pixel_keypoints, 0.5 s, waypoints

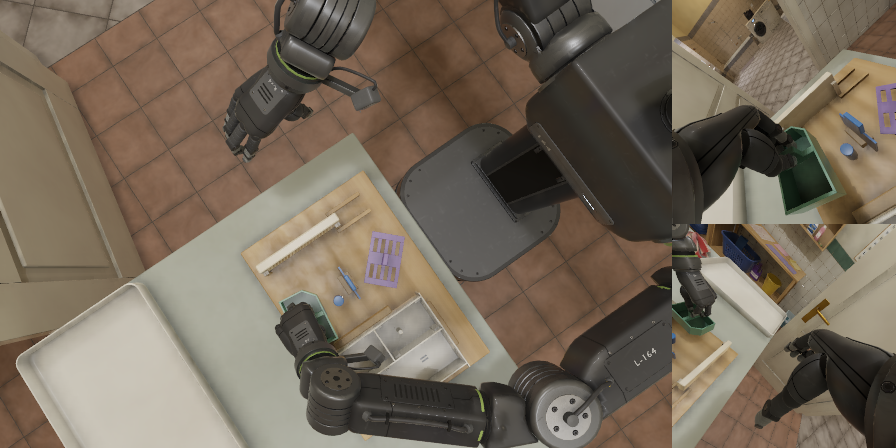R -78 -119 621, 0 9 100, -82 57 -5, 81, tips 13 -10 103, 18 89 104, 3 90 105, -11 90 102, -24 88 86. L -47 161 812, 0 10 100, 55 83 -8, 4, tips 11 -27 104, 20 -43 106, 3 -45 105, -9 -35 47, -18 -35 43. Base. Camera 963, 0 -9 -100

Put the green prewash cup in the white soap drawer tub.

R426315500471331500408395500 L480674475487663479479652478t505469485i495516492m502512493r500500500l500500500 B500500500
